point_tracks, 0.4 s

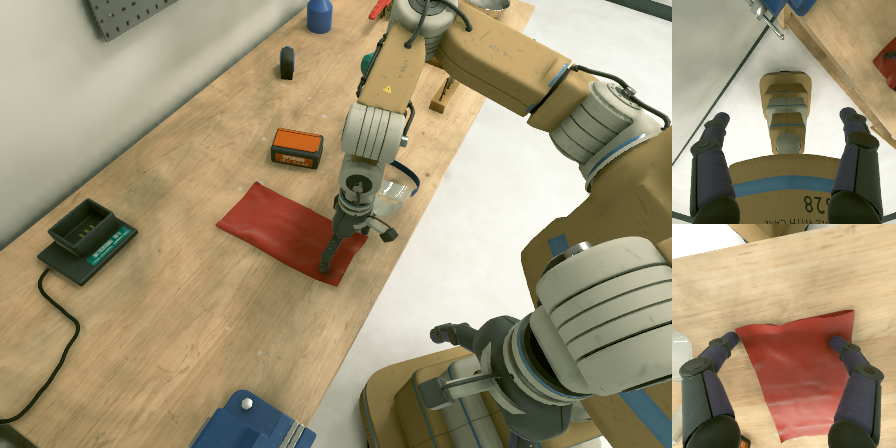R 20 48 813, -9 57 82, -65 59 -48, 108, tips 0 -61 146, 0 63 146. L 135 182 415, -8 56 82, -27 -81 52, 126, tips 0 75 146, 0 -74 147. Camera 709, 9 -56 -82
0: (352.6, 211.6, 0.715)
1: (364.9, 228.0, 0.844)
2: (324.0, 267.9, 0.783)
3: (0.000, -0.061, 0.146)
4: (0.000, 0.063, 0.146)
10: (522.9, 371.6, 0.316)
11: (439.1, 334.4, 0.453)
12: (503.5, 485.2, 0.377)
13: (0.000, 0.075, 0.146)
14: (0.000, -0.074, 0.147)

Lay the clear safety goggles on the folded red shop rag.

0: (355.3, 200.1, 0.689)
1: (366.4, 219.6, 0.816)
2: (327.1, 257.6, 0.759)
3: (0.000, -0.056, 0.146)
4: (0.000, 0.054, 0.147)
10: (523.1, 371.4, 0.316)
11: (439.1, 334.2, 0.453)
12: (503.4, 484.9, 0.377)
